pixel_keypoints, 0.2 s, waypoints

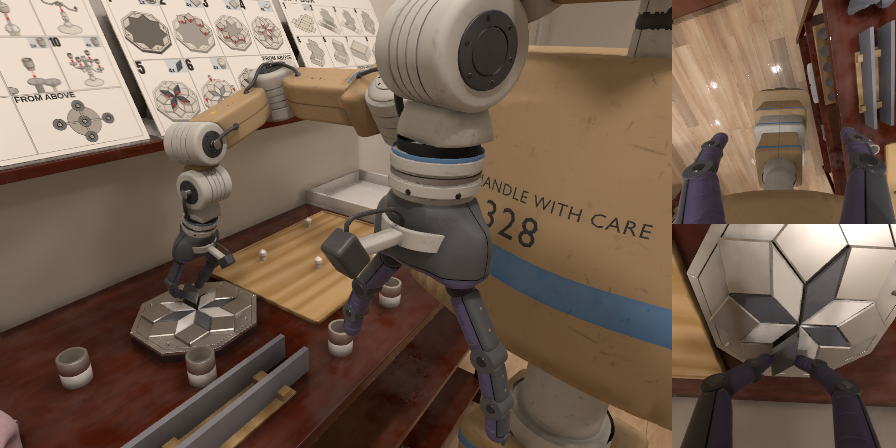R -282 123 857, -28 79 55, -57 32 -75, 24, tips 0 -21 146, 0 19 146. L 63 113 354, -1 92 40, -64 -31 70, 126, tips 0 75 146, 0 -74 147. Base. Camera 1276, 1 -92 -40

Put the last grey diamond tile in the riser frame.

R361525503361591496348600509t500507498i500491497 L590506500517646500659795499 B500500500
